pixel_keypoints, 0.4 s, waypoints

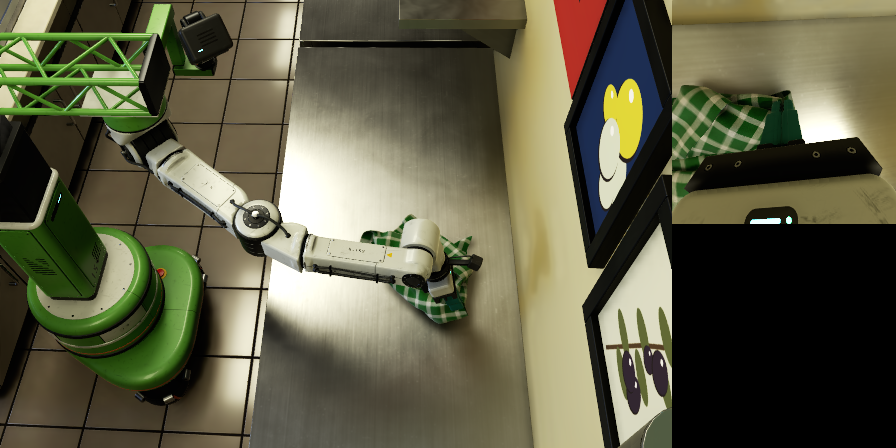R 268 177 1494, 44 64 64, -1 71 -70, 4. Camera 2339, -5 -54 -84

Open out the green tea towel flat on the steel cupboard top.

R596607510617646506617662503
